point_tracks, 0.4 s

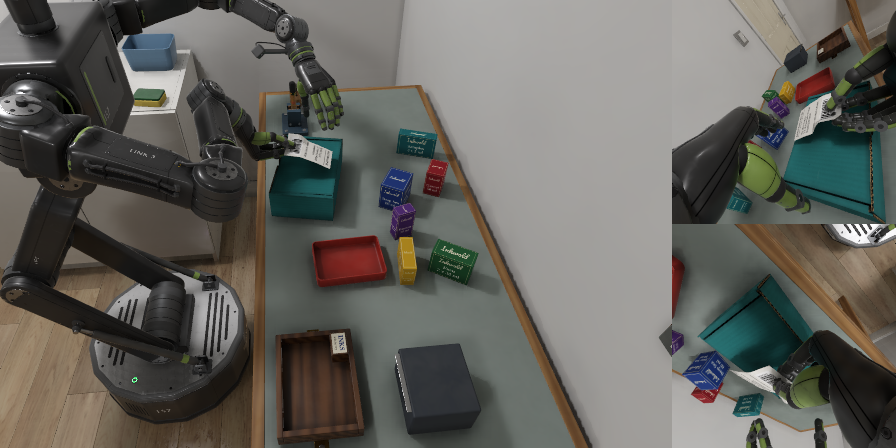R -110 -183 1094, 96 2 27, -22 67 71, 0, tips 15 40 124, 20 49 125, 4 52 125, -12 47 121, -27 49 110. L -50 -262 1140, 12 83 54, -47 -43 77, 96, tips 15 12 123, 21 -103 125, 4 -106 126, -12 -106 122, -28 -104 102. Base. Camera 789, 1 -69 -72
0: (238.3, 143.1, 1.062)
1: (289.9, 143.4, 1.087)
2: (288.7, 149.9, 1.102)
3: (0.015, 0.040, 0.124)
4: (0.020, 0.049, 0.125)
5: (0.004, 0.052, 0.125)
6: (-0.012, 0.047, 0.121)
7: (-0.027, 0.049, 0.110)
10: (308.0, 69.2, 1.075)
11: (305.3, 112.3, 1.184)
12: (325.6, 124.1, 1.095)
13: (0.015, 0.012, 0.123)
14: (0.021, -0.103, 0.125)
15: (0.004, -0.106, 0.126)
16: (-0.012, -0.106, 0.122)
17: (-0.028, -0.104, 0.102)
base: (0.000, 0.000, 0.000)

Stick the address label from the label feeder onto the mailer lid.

0: (239.9, 148.0, 1.074)
1: (290.9, 148.5, 1.100)
2: (289.6, 155.0, 1.114)
3: (0.018, 0.054, 0.119)
4: (0.020, 0.039, 0.121)
5: (0.004, 0.049, 0.123)
10: (312.4, 78.8, 1.052)
11: (308.5, 120.3, 1.157)
12: (323.8, 134.1, 1.090)
13: (0.015, -0.006, 0.125)
14: (0.021, -0.092, 0.125)
15: (0.004, -0.088, 0.125)
16: (-0.012, -0.090, 0.122)
17: (-0.027, -0.091, 0.108)
